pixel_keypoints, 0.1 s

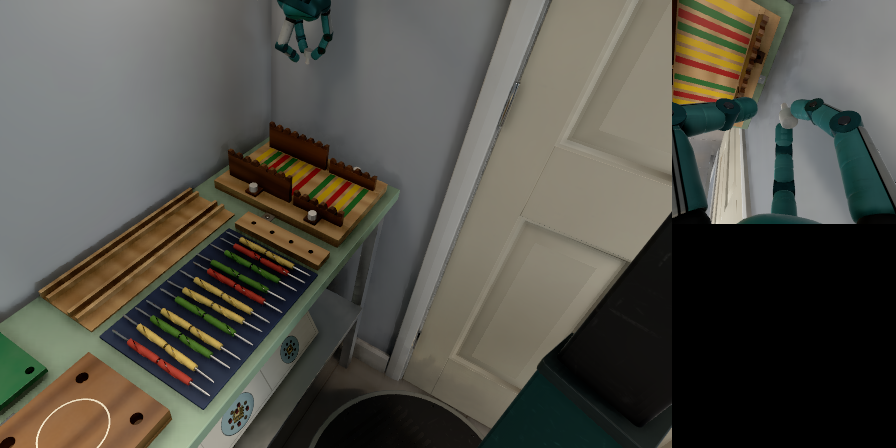R -60 -357 933, -1 53 85, 60 -67 43, 29, tips 0 -35 141, 14 8 155, -14 8 155. Base. Camera 653, 10 -73 -67

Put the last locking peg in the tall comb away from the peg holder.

R467159501464247505475235498t500500500i490493495m511493495 B500500500
